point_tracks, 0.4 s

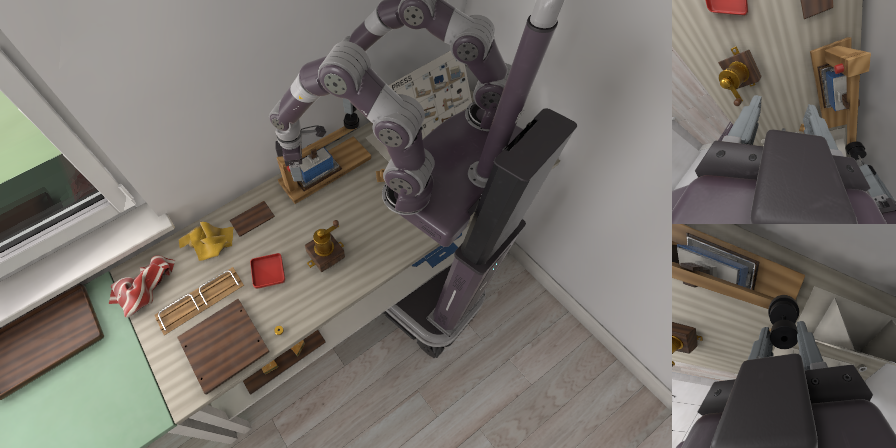R 53 -412 1478, 6 50 86, 44 -79 43, 37. L -118 -171 1300, 7 50 86, -8 -86 51, 62. Base. Camera 1345, -7 -50 -86
0: (349.2, 76.8, 1.375)
1: (346.9, 110.0, 1.466)
2: (353.8, 99.0, 1.490)
10: (290.0, 140.7, 1.196)
11: (295.9, 156.5, 1.321)
12: (296.9, 177.8, 1.279)
base: (0.000, 0.000, 0.000)

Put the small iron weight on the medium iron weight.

0: (348.5, 77.4, 1.378)
1: (347.3, 109.4, 1.471)
2: (352.7, 100.8, 1.490)
10: (289.9, 140.7, 1.197)
11: (295.8, 156.5, 1.321)
12: (296.8, 177.8, 1.279)
